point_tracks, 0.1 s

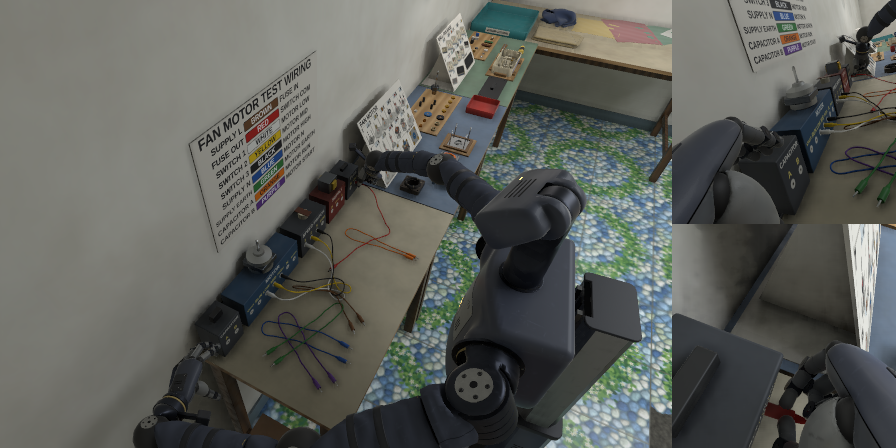R 91 -160 1761, -44 63 64, 46 -45 76, 0, tips 14 35 106, 19 55 109, 7 45 62, -10 43 56, -22 42 51. L -294 360 1069, 35 23 91, 12 95 -29, 96, tips 15 12 123, 21 -106 124, 4 -106 125, -13 -107 122, -28 -104 102. Camera 1166, 1 -71 -70
0: (372.6, 162.0, 1.684)
1: (356.7, 184.3, 1.753)
2: (358.8, 182.4, 1.768)
3: (0.014, 0.035, 0.106)
4: (0.019, 0.055, 0.109)
5: (0.007, 0.045, 0.062)
6: (-0.010, 0.043, 0.056)
7: (-0.022, 0.042, 0.051)
10: (182.1, 374.6, 0.960)
11: (215.9, 395.8, 1.053)
12: (213.7, 346.1, 1.086)
13: (0.015, 0.012, 0.123)
14: (0.021, -0.106, 0.124)
15: (0.004, -0.106, 0.125)
16: (-0.013, -0.107, 0.122)
17: (-0.028, -0.104, 0.102)

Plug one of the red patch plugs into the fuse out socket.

0: (370.4, 161.7, 1.687)
1: (354.5, 184.1, 1.755)
2: (356.6, 182.1, 1.771)
3: (0.021, 0.057, 0.092)
4: (0.023, 0.035, 0.094)
7: (-0.021, 0.042, 0.051)
10: (181.6, 373.9, 0.963)
11: (215.4, 395.2, 1.055)
12: (213.2, 345.6, 1.089)
